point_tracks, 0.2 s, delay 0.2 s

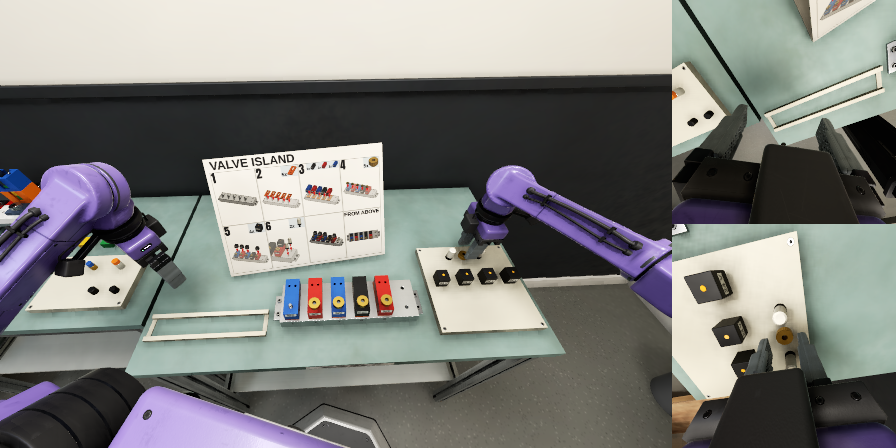R 343 62 667, 0 66 75, -3 -75 66, 35. L -359 90 530, 0 66 75, 84 41 -36, 92. Base. Head 14 49. Camera 605, 0 -66 -75
0: (488.2, 215.2, 0.577)
1: (471.4, 255.7, 0.649)
2: (463.4, 238.3, 0.685)
10: (125.0, 229.6, 0.439)
11: (177.5, 280.3, 0.510)
12: (145.0, 254.7, 0.549)
base: (0.000, 0.000, 0.000)
head: (0.249, 0.848)

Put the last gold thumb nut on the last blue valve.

0: (482.4, 223.3, 0.598)
1: (466.9, 261.5, 0.671)
2: (459.2, 244.3, 0.707)
10: (124.8, 229.7, 0.439)
11: (177.4, 280.3, 0.509)
12: (144.9, 254.7, 0.549)
